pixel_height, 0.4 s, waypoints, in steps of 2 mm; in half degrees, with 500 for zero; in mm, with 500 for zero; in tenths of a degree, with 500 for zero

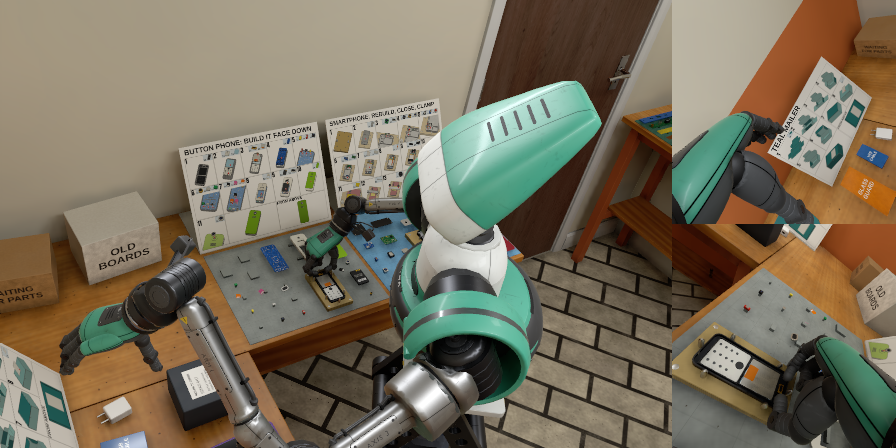R 88 1259 1268, 2 100 -9, -88 -2 -47, 9, tips 18 28 107, 18 61 108, 6 43 67, -10 41 60, -22 41 54. L -243 806 600, 0 100 0, 100 0 -9, 96, tips 15 12 123, 21 -106 124, 4 -106 125, -13 -107 122, -28 -104 102. Base. Camera 2098, 7 64 76, 99 -11 0

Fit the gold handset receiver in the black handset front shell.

R319272422500500500498t500502500i500501500m500500506r500499504l500500502 L115359646 B500500500
